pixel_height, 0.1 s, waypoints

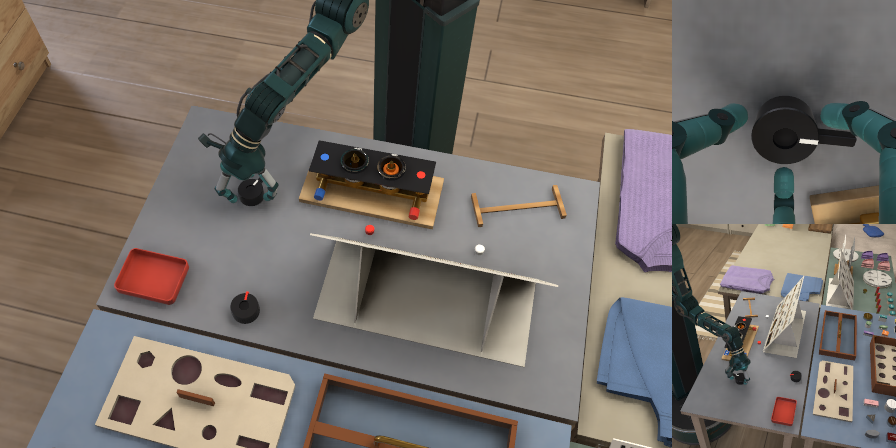R -233 1288 892, 0 100 1, 84 0 55, 68, tips 0 -42 152, 37 21 152, -37 21 152. Base. Camera 1321, -3 85 53, 100 3 0

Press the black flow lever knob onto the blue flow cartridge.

R250189025500501500501t500500500i499499501m500500500 B500500500
